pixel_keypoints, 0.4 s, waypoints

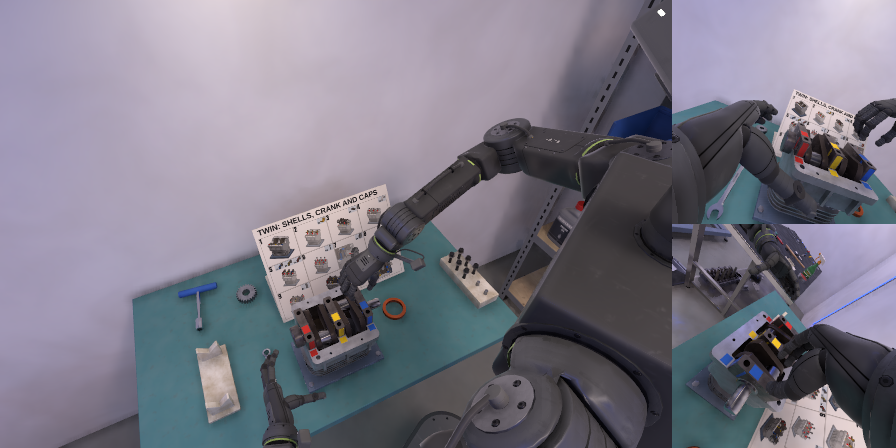R 59 157 848, 0 65 76, -88 36 -31, 33, tips 13 16 105, 18 64 106, 3 60 104, -10 61 102, -23 63 92. L -75 307 751, 52 -33 79, 79 54 -30, 81, tips 12 25 95, 18 -104 95, 3 -104 96, -10 -104 93, -24 -101 75. Base. Camera 976, -4 -70 -72

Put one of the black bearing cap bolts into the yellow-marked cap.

R527555500538587505509609495t500474499i495525498m502477459r502472457l506470462 Lt501501499i500500500m500499500l500500501
